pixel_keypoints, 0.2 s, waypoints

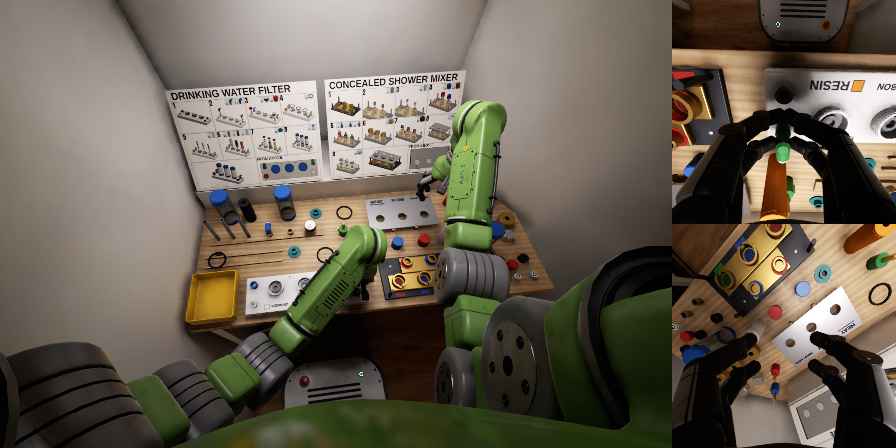R 280 -70 761, 0 51 86, -85 -45 27, 58, tips 18 -37 147, 18 37 147, -18 37 147, -18 -37 147. L 56 156 809, -2 44 90, -99 9 -6, 0, tips 18 5 146, 18 -6 146, -18 -15 146, -18 14 146. Base. Camera 839, 0 -51 -86

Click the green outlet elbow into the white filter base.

R616416501t500500500i500500500m500500500r500500500 L522558497514578496523577497t500496499i500506498m500507498r500494498 B500500500
